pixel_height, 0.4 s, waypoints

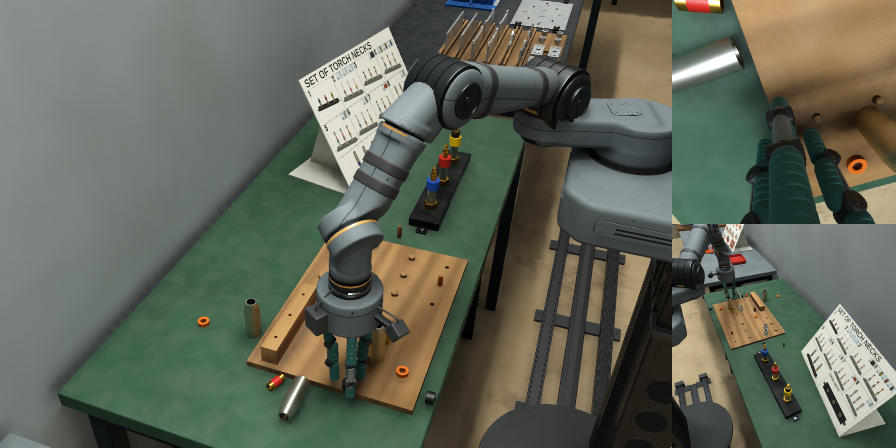R 21 856 770, 0 100 0, -8 0 100, 35. Base. Camera 892, 0 58 82, 100 0 0

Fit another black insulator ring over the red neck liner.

R348379030500500500465
